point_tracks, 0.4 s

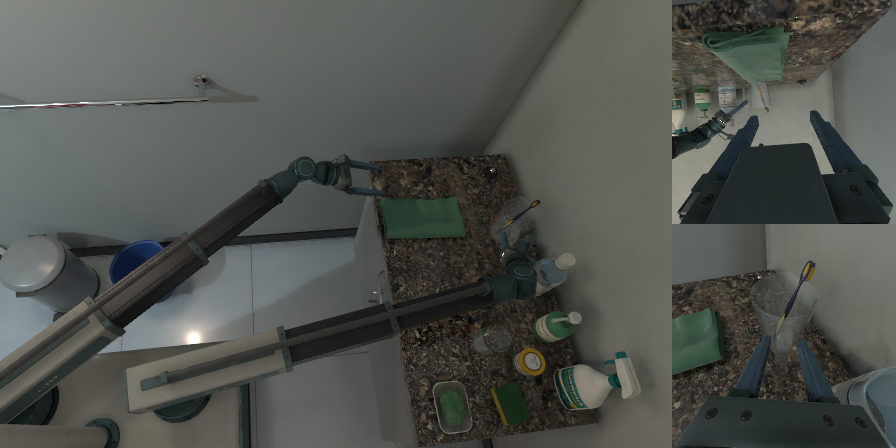R 523 46 1259, 25 -42 87, 93 35 -10, 39. L 123 -127 1248, 90 8 42, -12 -89 43, 76. Camera 2075, 7 -44 -90
0: (516.2, 258.4, 1.155)
1: (501.8, 235.0, 1.262)
2: (520.9, 242.0, 1.256)
10: (340.0, 174.4, 1.198)
11: (374.1, 166.0, 1.269)
12: (379.4, 193.8, 1.227)

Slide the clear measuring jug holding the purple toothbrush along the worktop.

0: (517.0, 257.3, 1.155)
1: (508.8, 236.2, 1.261)
2: (515.4, 238.6, 1.259)
10: (340.0, 174.3, 1.197)
11: (374.1, 166.0, 1.268)
12: (379.4, 193.7, 1.227)
